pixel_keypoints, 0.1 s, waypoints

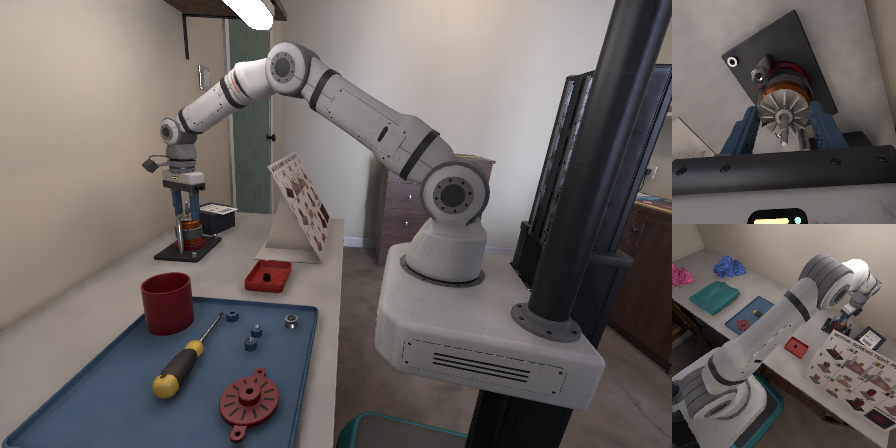R -421 -28 883, -6 95 32, -90 -18 39, 53. Base. Camera 1164, 6 -95 -31

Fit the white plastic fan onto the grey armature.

R347422501359487502343481499 B500500500
